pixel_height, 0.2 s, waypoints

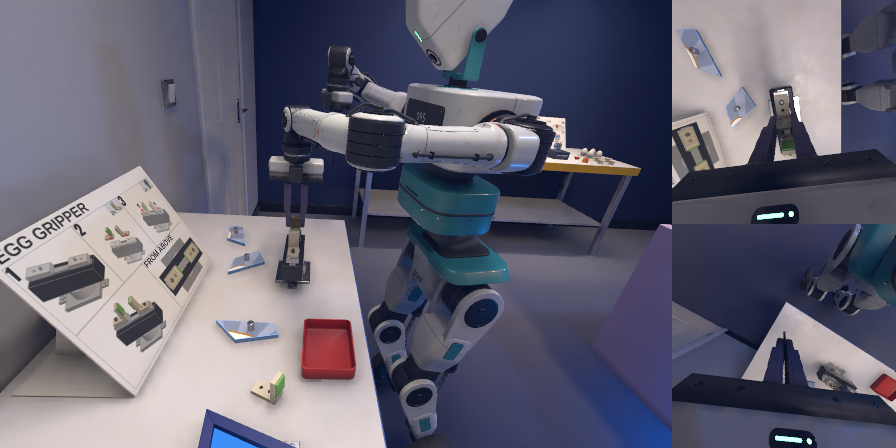R 7 232 1086, -1 100 0, 44 0 -90, 4. L -78 374 782, 0 100 0, 100 0 5, 25. Base. Camera 517, 3 43 90, 100 -8 0

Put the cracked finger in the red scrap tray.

R332144285500500500496 L295211171500497500475 B500500500
